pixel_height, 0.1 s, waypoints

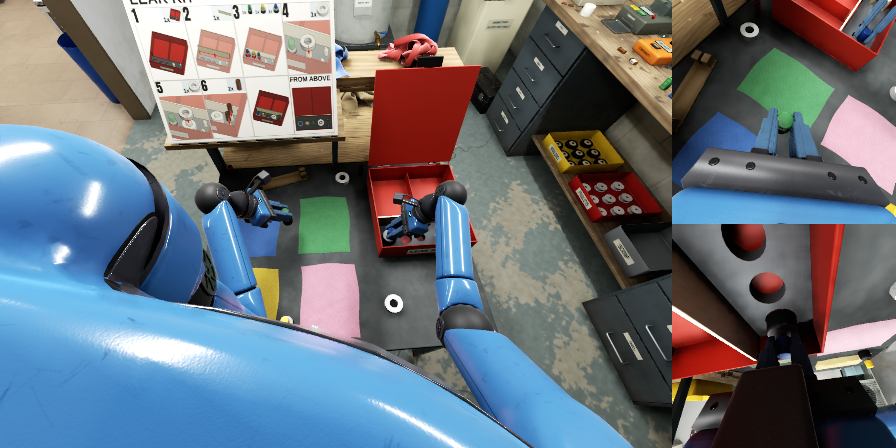R 172 750 401, -50 87 1, -2 0 -100, 21. L -150 680 427, 56 77 32, 49 0 -87, 20. Base. Head 26 60. Camera 825, 0 87 50, 100 0 0

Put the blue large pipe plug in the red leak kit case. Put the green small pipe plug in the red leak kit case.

R391232070501499499480 L283212145500499500480 B501500500 E499500
